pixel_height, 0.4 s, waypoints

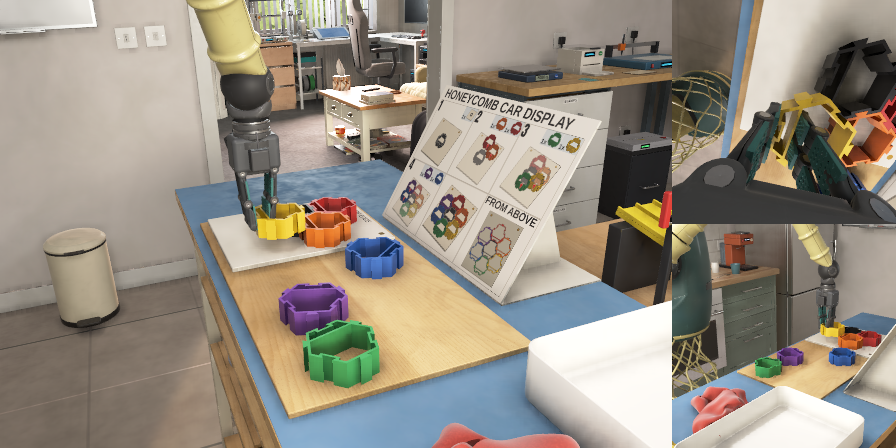R -152 365 979, 0 100 -1, 93 1 36, 20. Base. Camera 451, -2 37 93, 100 4 0

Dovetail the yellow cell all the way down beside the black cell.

R259220076500501500480 B500500500
